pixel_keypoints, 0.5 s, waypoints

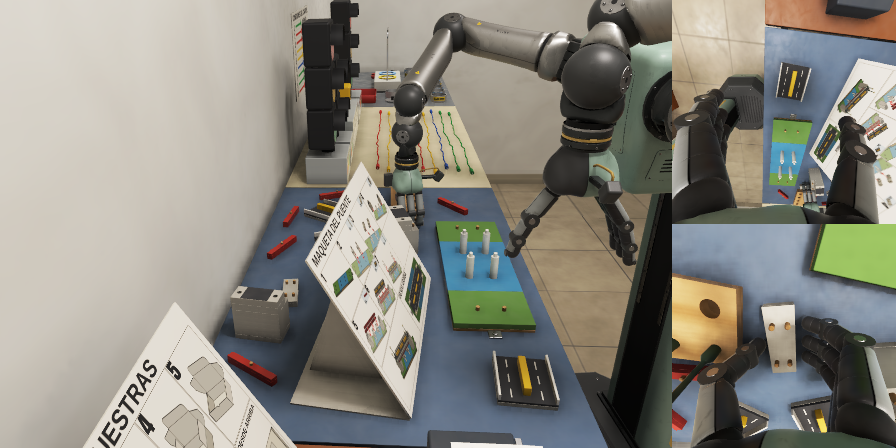R 182 -11 1462, 4 90 43, 17 41 -89, 42, tips 0 -31 145, 23 29 147, 0 29 146, -23 29 146. L 324 32 778, 3 90 43, -100 0 7, 126, tips 0 76 145, 23 -74 147, 0 -74 147, -23 -74 147. Base. Camera 636, -3 -90 -43

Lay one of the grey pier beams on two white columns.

R569429501566487498571499504t500505500i500495500m500495500r500495500 L743411500 B500500500
